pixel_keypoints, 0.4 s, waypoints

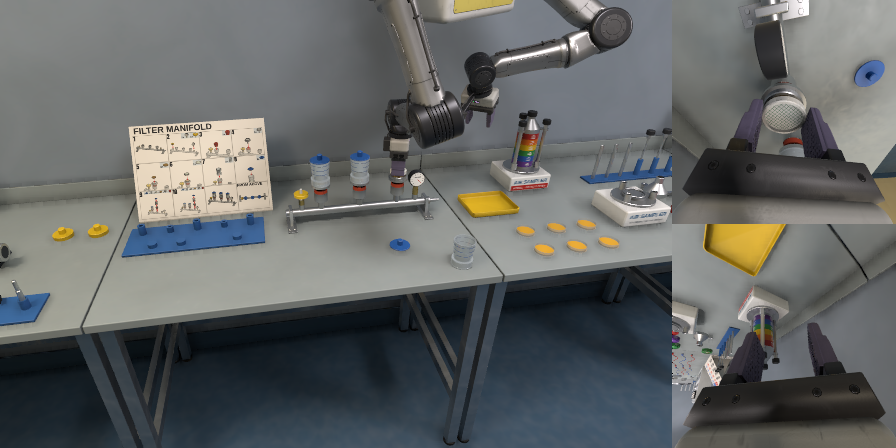R 436 -320 1365, 24 59 77, -84 -28 47, 53. L 189 -171 1364, 1 85 52, -18 52 -84, 48. Base. Camera 732, -1 -85 -52

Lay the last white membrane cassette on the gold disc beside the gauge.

R642293500 L563360502560422504562410499 B500500500
